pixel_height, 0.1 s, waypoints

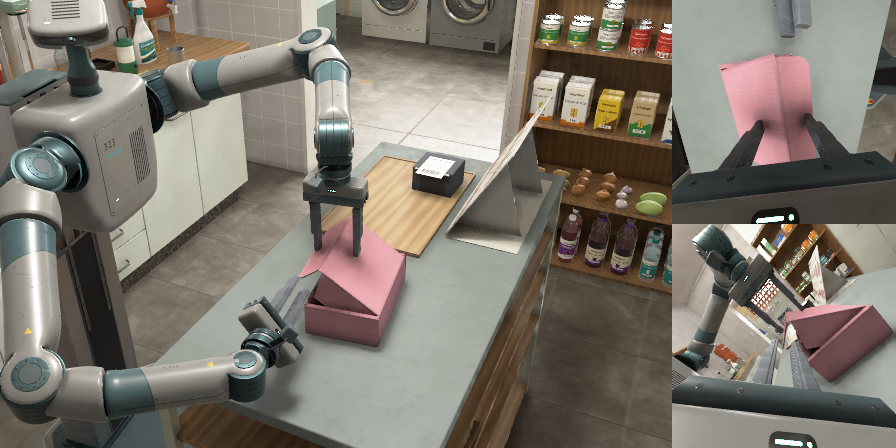R -90 852 1135, 30 0 95, 55 82 -17, 24. L -9 841 1270, 1 100 0, -95 1 30, 76. Base. Camera 992, -1 52 85, 100 1 0

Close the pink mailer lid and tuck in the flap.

R301289140492495494486 L337246151500499501499 B500500500
